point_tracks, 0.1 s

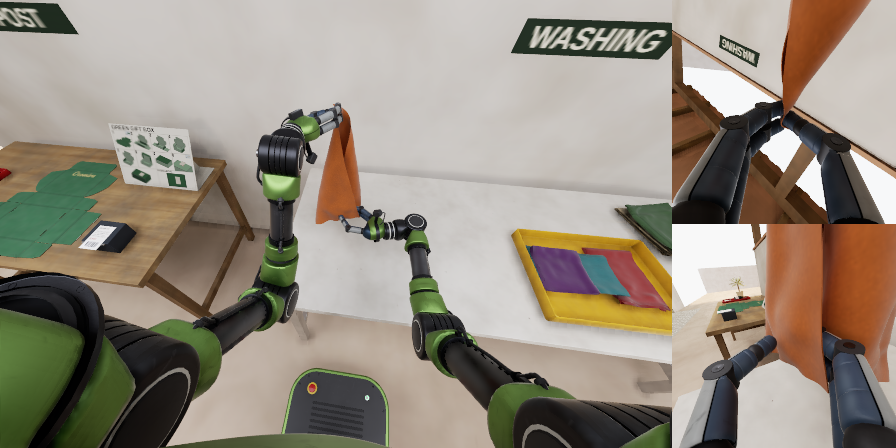R 33 -32 816, -84 -42 34, 54 -67 51, 15, tips 0 -17 145, 12 15 146, -12 15 147. L -3 -287 591, 68 -58 45, -71 -36 61, 0, tips 0 6 146, 12 -5 148, -12 -5 148. Base. Head 8 52. Camera 861, 0 -61 -79
0: (374.9, 228.3, 0.774)
1: (341.7, 217.1, 0.807)
2: (346.8, 210.7, 0.825)
3: (0.000, -0.017, 0.145)
4: (0.012, 0.015, 0.146)
5: (-0.012, 0.015, 0.147)
10: (298.6, 129.7, 0.537)
11: (331.1, 110.6, 0.597)
12: (336.6, 111.1, 0.585)
13: (0.000, 0.006, 0.146)
14: (0.012, -0.005, 0.148)
15: (-0.012, -0.005, 0.148)
base: (0.000, 0.000, 0.000)
head: (0.140, 0.907)

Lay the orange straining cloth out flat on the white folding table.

0: (377.5, 226.9, 0.776)
1: (343.8, 217.6, 0.810)
2: (348.6, 211.1, 0.828)
5: (-0.012, 0.015, 0.146)
10: (298.6, 129.6, 0.537)
11: (331.1, 110.6, 0.597)
12: (336.6, 111.1, 0.585)
13: (0.000, -0.003, 0.143)
14: (0.012, 0.003, 0.145)
15: (-0.012, 0.003, 0.145)
